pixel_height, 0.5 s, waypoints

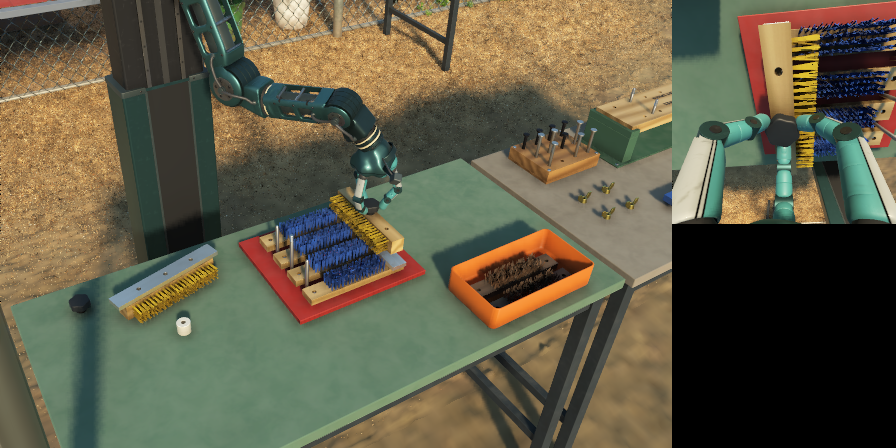R 110 917 1277, -1 100 0, -100 -1 5, 34, tips 0 -28 152, 21 12 152, -21 12 151. Base. Camera 1044, 2 61 79, 100 -4 0

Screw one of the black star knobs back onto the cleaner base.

R370202127501407500501t500500500i500500500m500500500 B500500499
